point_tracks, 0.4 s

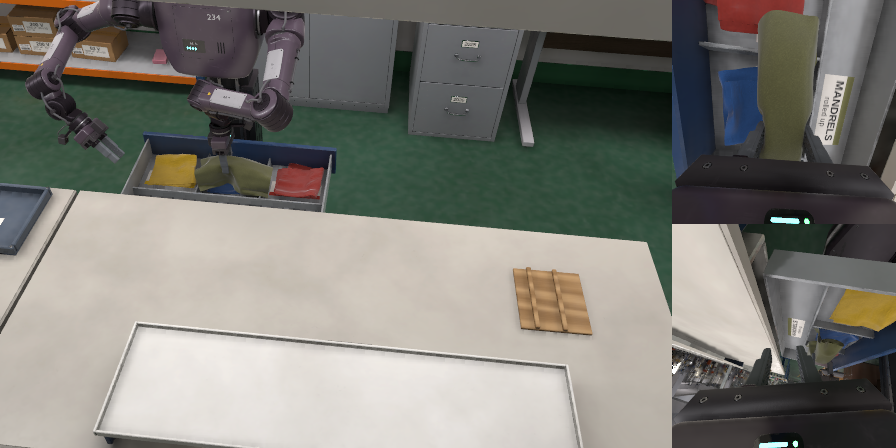R -662 -206 1902, 69 66 30, 6 -47 88, 35. L -352 -193 2042, 4 77 63, -9 64 -77, 50. Base. Camera 2130, 3 -69 -72
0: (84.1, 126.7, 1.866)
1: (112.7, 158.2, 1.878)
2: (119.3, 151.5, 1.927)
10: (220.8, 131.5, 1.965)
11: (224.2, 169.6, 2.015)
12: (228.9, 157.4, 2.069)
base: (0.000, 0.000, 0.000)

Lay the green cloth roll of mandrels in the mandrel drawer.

0: (84.0, 126.7, 1.866)
1: (112.6, 158.2, 1.879)
2: (119.3, 151.5, 1.927)
10: (220.5, 136.6, 1.974)
11: (224.2, 173.9, 2.024)
12: (228.4, 163.6, 2.072)
